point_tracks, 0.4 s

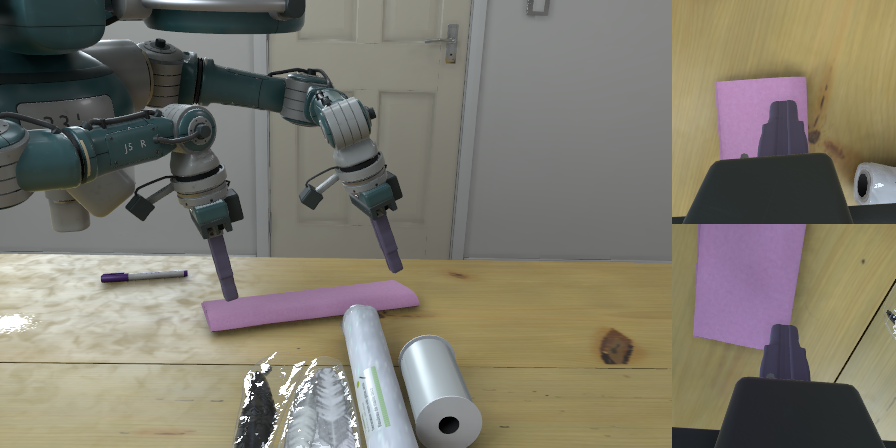R -144 90 903, 17 90 40, 37 32 -87, 0. L 86 58 990, 32 84 43, 35 32 -88, 0. Camera 452, 2 -94 -33
0: (206.6, 208.6, 0.854)
1: (226.7, 286.1, 0.911)
2: (230.2, 292.1, 0.894)
10: (368.7, 192.3, 0.938)
11: (395.9, 264.3, 0.982)
12: (390.2, 259.3, 0.999)

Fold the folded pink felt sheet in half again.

0: (151.0, 224.3, 0.789)
1: (172.3, 297.7, 0.868)
2: (187.0, 319.0, 0.814)
10: (359.0, 189.2, 0.937)
11: (382.1, 271.1, 0.960)
12: (375.8, 251.6, 1.016)
